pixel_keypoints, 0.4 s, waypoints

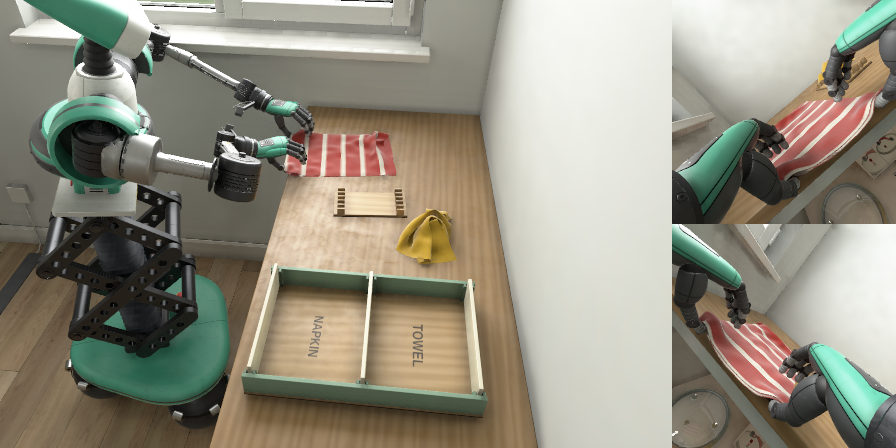R -130 -182 1648, 49 53 69, 81 -57 -14, 43, tips 15 19 124, 21 76 125, 4 78 125, -13 77 121, -27 78 110. L -114 -283 1769, 49 76 43, -80 20 56, 46, tips 15 -16 124, 21 -77 126, 4 -77 125, -13 -78 122, -27 -80 109. Base. Camera 975, 0 -75 -66

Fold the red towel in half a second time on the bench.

R432370500447417500462400501t500504500i500497500m500497500r500496500l500497500 L443319500456370499469362502t500495500i500504500m500503500r500505500l500505500 B500500500
